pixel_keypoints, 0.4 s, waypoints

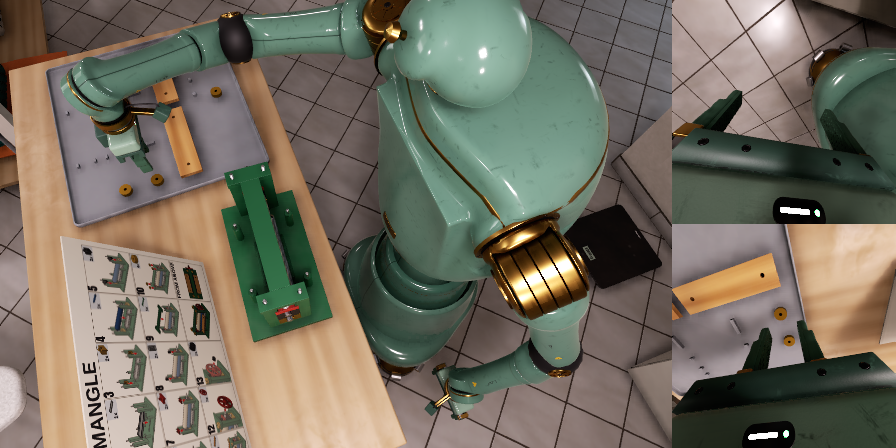R -389 -134 930, 1 41 91, 33 86 -39, 37. L 303 467 1264, -1 42 91, -35 -85 39, 110. Base. Camera 1765, 1 -42 -91

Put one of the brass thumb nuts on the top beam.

R293369565312402556318434558 L619744500 B500500500
